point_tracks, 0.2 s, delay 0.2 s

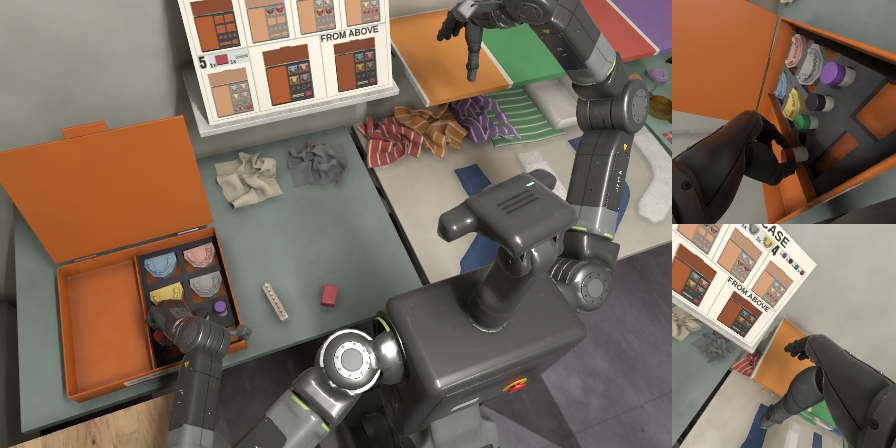R 231 -322 904, -7 51 86, -34 -82 46, 96, tips 15 -12 123, 21 106 124, 4 106 125, -13 107 122, -28 104 102. L -375 237 1035, -58 57 58, 34 82 -46, 10, tips 16 -28 125, 16 -61 126, 7 -45 63, -10 -43 56, -22 -42 51. Base. Camera 1901, 7 -51 -86
0: (476.9, -4.7, 0.801)
1: (470.8, 74.1, 0.878)
2: (442.9, 34.0, 0.931)
3: (0.015, -0.012, 0.123)
4: (0.021, 0.106, 0.124)
5: (0.004, 0.106, 0.125)
6: (-0.013, 0.107, 0.122)
7: (-0.028, 0.104, 0.102)
10: (184.6, 306.2, 0.966)
11: (163.7, 338.3, 1.028)
12: (161.4, 325.6, 1.042)
13: (0.016, -0.028, 0.125)
14: (0.016, -0.061, 0.126)
15: (0.007, -0.045, 0.063)
16: (-0.010, -0.043, 0.056)
17: (-0.022, -0.042, 0.051)
base: (0.000, 0.000, 0.000)

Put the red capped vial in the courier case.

0: (477.0, -4.7, 0.801)
1: (470.9, 74.1, 0.878)
2: (442.9, 34.0, 0.931)
10: (185.0, 307.0, 0.970)
11: (163.8, 336.8, 1.035)
12: (162.3, 328.4, 1.045)
13: (0.018, -0.043, 0.120)
14: (0.018, -0.046, 0.121)
17: (-0.021, -0.041, 0.052)
